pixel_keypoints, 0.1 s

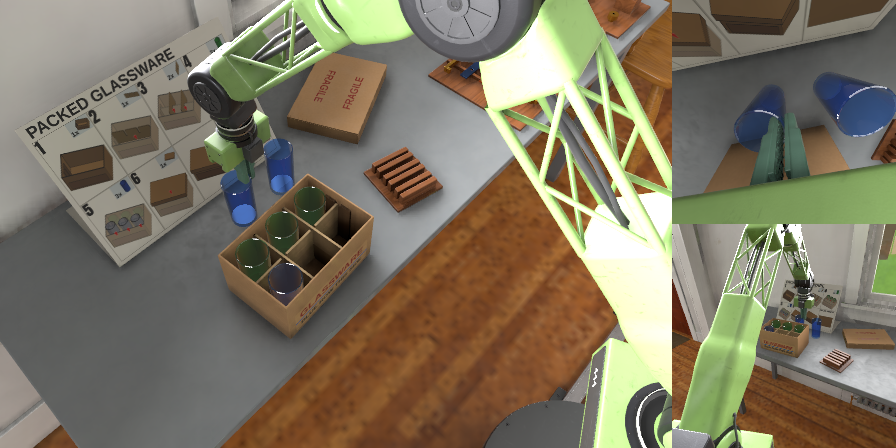R -169 -84 1032, 0 56 83, 63 -64 44, 5. Base. Camera 907, 1 -56 -83

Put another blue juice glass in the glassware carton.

R401357484406429487413419484 B500500500
